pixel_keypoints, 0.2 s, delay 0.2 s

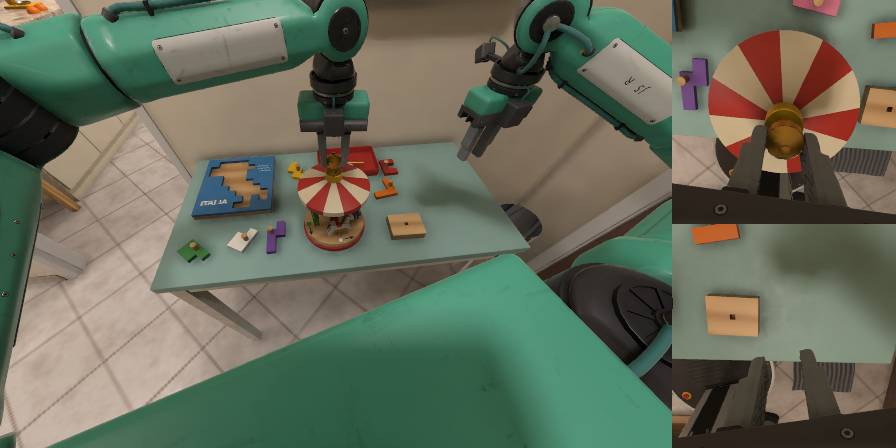R 278 -148 459, 0 60 80, 95 -26 19, 27. L -4 -129 447, 0 59 80, 100 -2 2, 28. Camera 512, 0 -59 -81

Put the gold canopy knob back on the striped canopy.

R669297500 L495312510507404507487405508
